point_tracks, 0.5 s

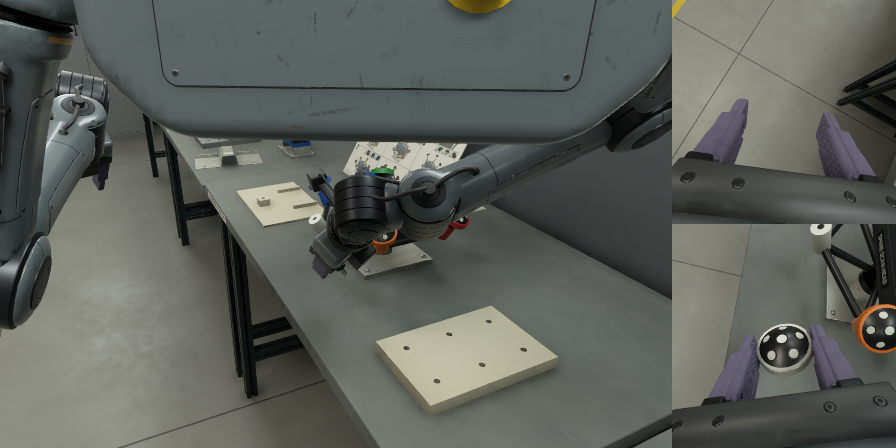R -2 54 834, -17 36 92, 72 -59 36, 52. L -463 -67 911, -40 57 71, 71 -30 64, 70. Base. Camera 531, 0 -90 -43
0: (347.6, 231.1, 0.724)
1: (317.5, 270.1, 0.821)
2: (349.3, 242.9, 0.847)
10: (77.5, 138.6, 0.826)
11: (100.0, 179.0, 0.940)
12: (47.4, 191.9, 0.882)
base: (0.000, 0.000, 0.000)

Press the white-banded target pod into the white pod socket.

0: (329.7, 194.4, 0.808)
1: (297.0, 222.7, 0.907)
2: (320.1, 199.8, 0.930)
10: (77.3, 138.6, 0.825)
11: (99.8, 179.1, 0.940)
12: (47.2, 191.9, 0.882)
